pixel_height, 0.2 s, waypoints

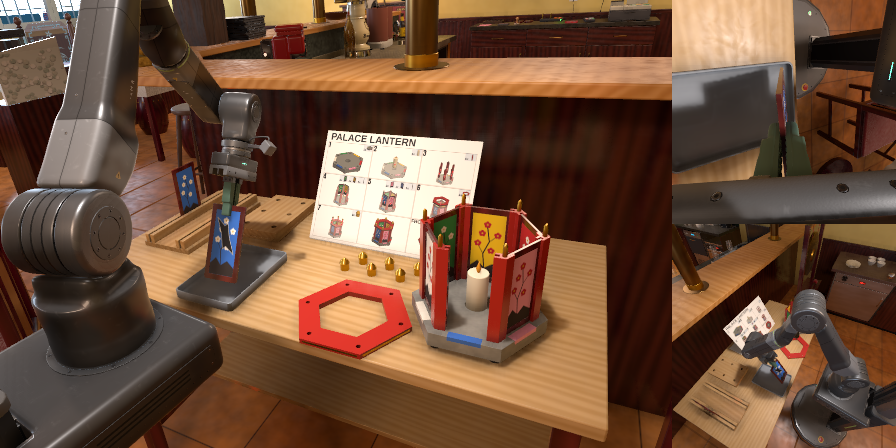R -266 421 962, -19 88 -43, -37 -47 -80, 4. Base. Camera 610, -3 44 90, 100 7 0

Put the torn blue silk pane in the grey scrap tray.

R222212180497501502496 B500500500
